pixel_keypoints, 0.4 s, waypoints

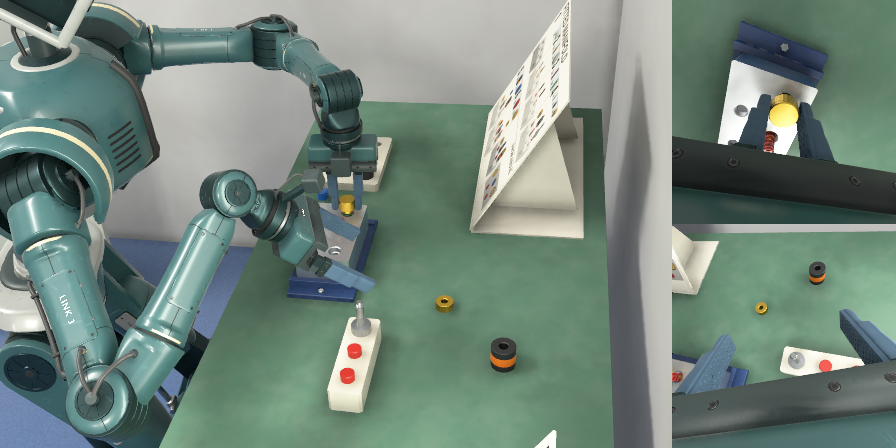R 29 46 1257, 81 40 43, 15 56 -81, 110. L 19 -39 1535, 7 81 58, 99 0 -13, 28. Base. Camera 1799, -8 -81 -58

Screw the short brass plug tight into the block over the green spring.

R448495500 L505379502521469503499469502
